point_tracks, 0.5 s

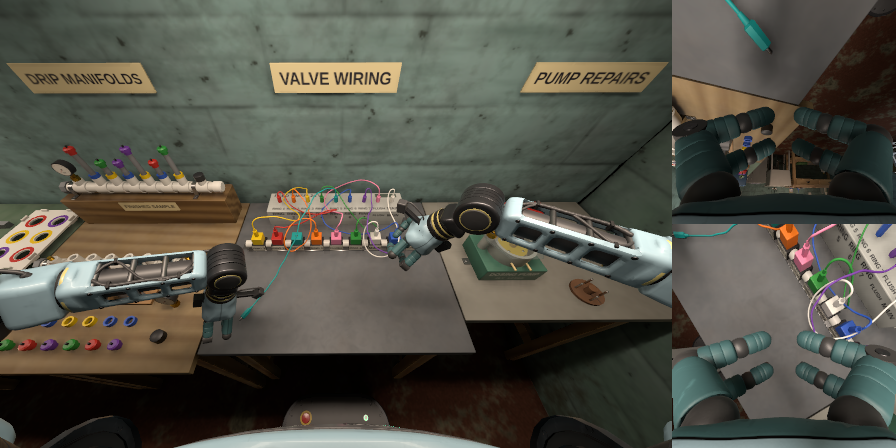R 146 58 558, -43 38 82, 51 -65 57, 21, tips 19 -19 109, 19 19 109, -19 20 109, -19 -19 109. L -294 236 545, -41 71 58, 34 71 -62, 16, tips 19 16 109, 19 -16 109, -19 -16 109, -19 16 109. Base. Head 0 49. Camera 650, 0 -66 -75
0: (431.2, 229.2, 0.460)
1: (390.5, 252.5, 0.546)
2: (396.5, 240.7, 0.570)
3: (0.019, -0.019, 0.109)
4: (0.019, 0.019, 0.109)
5: (-0.019, 0.020, 0.109)
6: (-0.019, -0.019, 0.109)
10: (219.7, 294.0, 0.476)
11: (214.1, 327.1, 0.534)
12: (214.0, 312.8, 0.556)
13: (0.019, 0.016, 0.109)
14: (0.019, -0.016, 0.109)
15: (-0.019, -0.016, 0.109)
16: (-0.019, 0.016, 0.109)
base: (0.000, 0.000, 0.000)
head: (-0.001, 0.850)

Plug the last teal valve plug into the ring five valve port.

0: (431.3, 229.2, 0.459)
1: (390.5, 252.5, 0.546)
2: (396.5, 240.7, 0.569)
5: (-0.019, 0.020, 0.110)
6: (-0.019, -0.018, 0.109)
10: (232.6, 277.5, 0.512)
11: (231.0, 316.1, 0.560)
12: (224.5, 305.6, 0.578)
15: (-0.019, -0.017, 0.109)
